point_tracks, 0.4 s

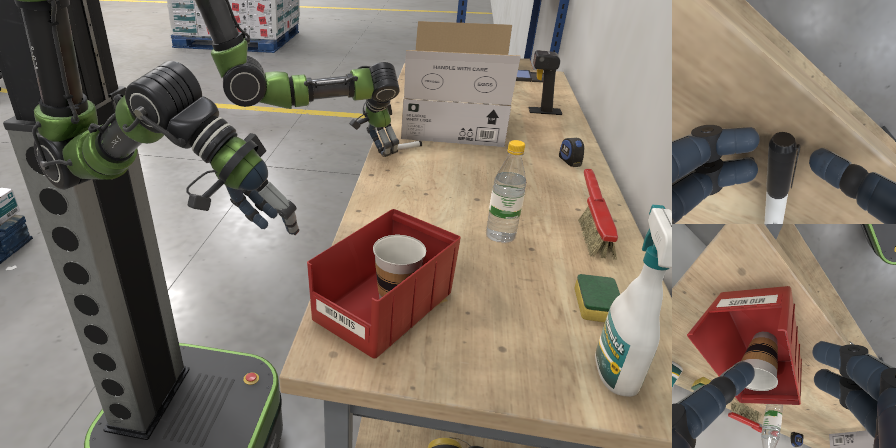R -88 -6 815, 40 65 65, -69 -25 68, 44, tips 0 -31 145, 12 30 147, -12 30 146. L 136 -205 1545, 20 82 54, -39 -44 81, 33, tips 0 26 129, 12 -24 131, -12 -25 131. Camera 642, -1 -85 -53
0: (234.5, 161.7, 0.738)
1: (289.9, 224.7, 0.794)
2: (263.9, 214.2, 0.837)
3: (0.000, -0.031, 0.145)
4: (0.012, 0.030, 0.147)
5: (-0.012, 0.030, 0.146)
10: (376.0, 111.6, 1.480)
11: (378.6, 147.8, 1.567)
12: (387.2, 154.0, 1.524)
13: (0.000, 0.026, 0.129)
14: (0.012, -0.024, 0.131)
15: (-0.012, -0.025, 0.131)

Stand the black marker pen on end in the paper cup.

0: (234.8, 161.7, 0.738)
1: (290.2, 224.7, 0.793)
2: (264.0, 214.1, 0.837)
4: (0.012, 0.030, 0.146)
10: (376.0, 112.4, 1.482)
11: (379.7, 149.4, 1.561)
12: (385.8, 153.7, 1.531)
13: (0.000, 0.017, 0.129)
14: (0.012, -0.016, 0.131)
15: (-0.012, -0.016, 0.131)
